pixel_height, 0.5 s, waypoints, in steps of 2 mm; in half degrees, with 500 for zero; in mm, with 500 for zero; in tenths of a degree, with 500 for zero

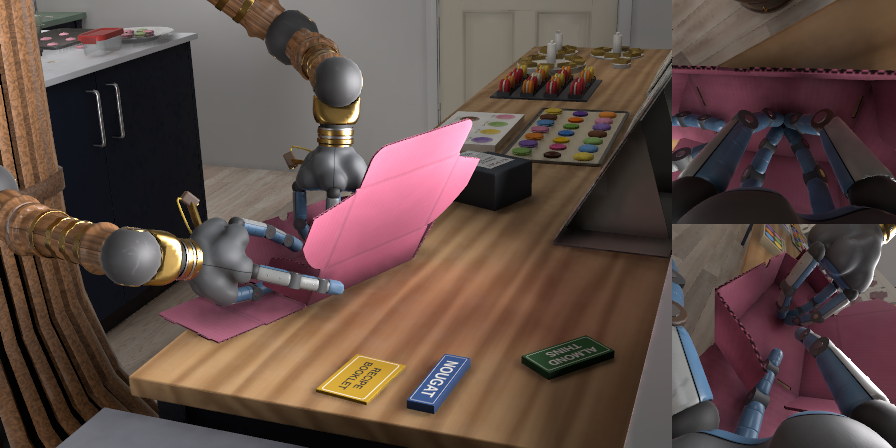R -114 570 1403, 67 34 66, 70 0 -71, 195, tips 0 -149 154, 32 5 189, -4 126 171, -18 2 185. L -36 589 1493, -8 98 -16, 0 17 99, 8, tips 0 13 178, 14 0 179, 0 -14 179, -14 0 178. Base. Camera 1411, -2 34 94, 100 5 0

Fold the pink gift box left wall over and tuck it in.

R282267417504499497500t500535523i500500500m505486506r486502504 L331255408500501501512t500511506i500500500m500500500r499500500 B500500500
